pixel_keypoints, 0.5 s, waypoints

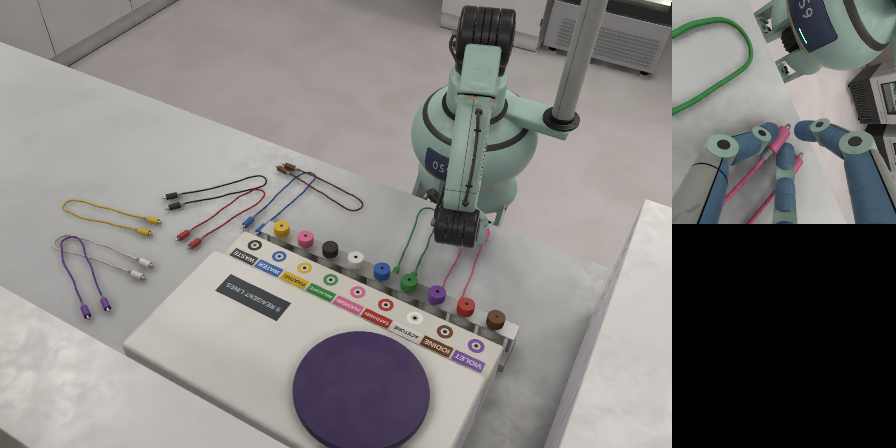R 291 2 1430, 28 -1 96, 93 -26 -27, 15, tips 0 -14 149, 17 10 147, -11 8 148. Base. Camera 1027, 1 -71 -70

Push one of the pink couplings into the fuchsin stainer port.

R628489488627491487636488490t500505498i499500500m505493497 B500500500
